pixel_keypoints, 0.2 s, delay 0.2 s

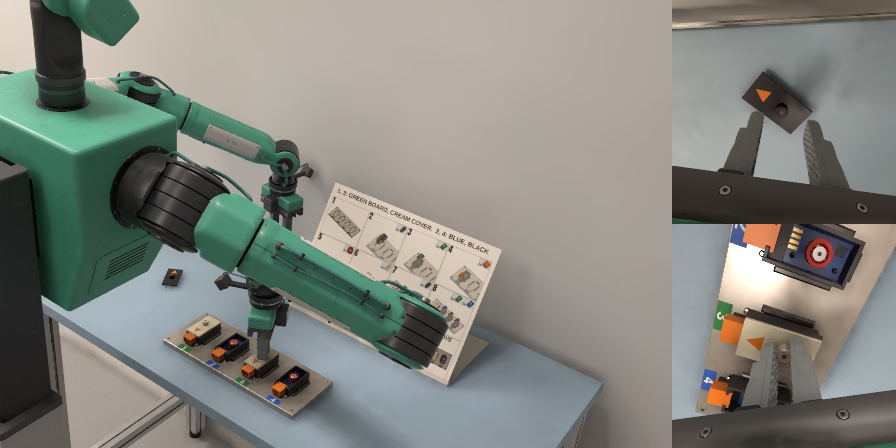R -146 255 1695, -8 87 49, 12 -48 87, 11. L -139 24 2094, -8 86 50, 65 43 -63, 35. Base. Camera 1126, 8 -87 -49

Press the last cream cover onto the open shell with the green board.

R429616501425693504427684498 L446450500
